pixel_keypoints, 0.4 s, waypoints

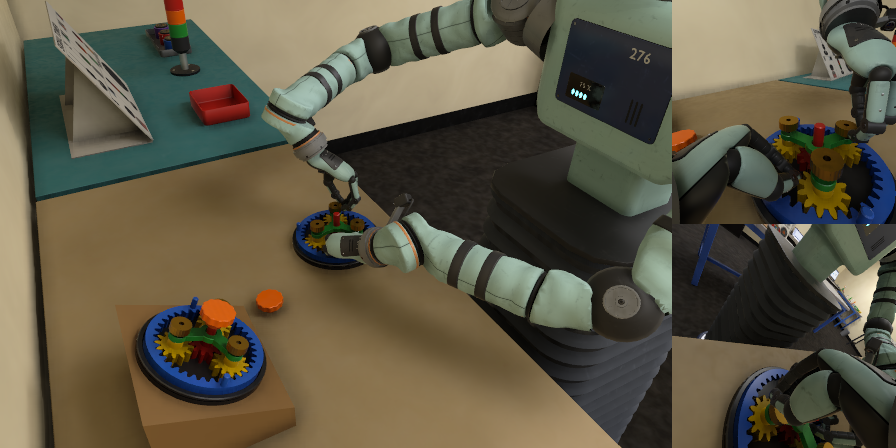R 7 -40 1008, 0 80 60, 91 25 -32, 0, tips 19 40 99, 17 45 102, 3 52 102. L 10 45 958, -2 17 98, 100 1 2, 0, tips 17 -35 103, 14 -42 103, 5 -37 56. Base. Camera 620, 0 -80 -60

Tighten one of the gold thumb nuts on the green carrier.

R502385500499464503505471497t497509496i500493498m500495500 L507527508512540507498540507t497497500i500501500m500500499 B500500500
